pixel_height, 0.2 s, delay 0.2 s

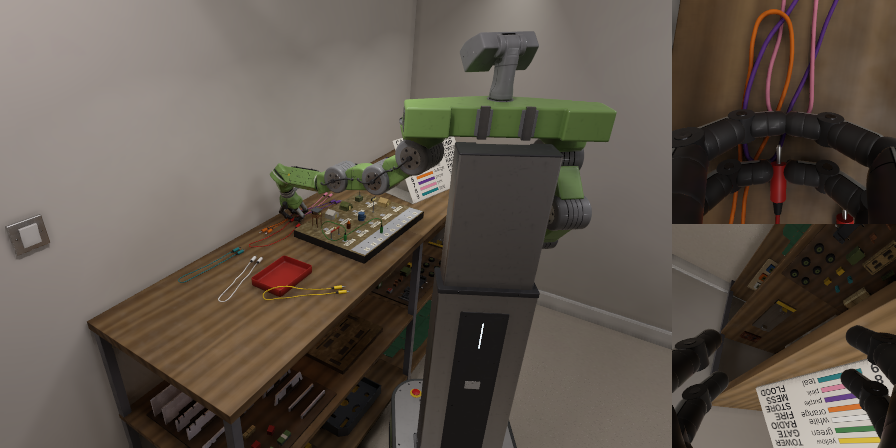R 605 798 1727, -5 82 57, -100 0 -8, 90, tips 18 -53 147, 18 53 147, -18 53 146, -18 -53 147. L -172 916 1804, 17 92 35, 89 1 -45, 0, tips 18 6 132, 18 -5 132, -18 -15 128, -18 8 129. Base. Camera 921, 0 47 89, 100 0 0

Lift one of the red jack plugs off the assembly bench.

R485198123500500500500t500499500i500500500m500500500r500500500 L296216009500500499500t500490493i500515489m500510496r500491495 B500500500
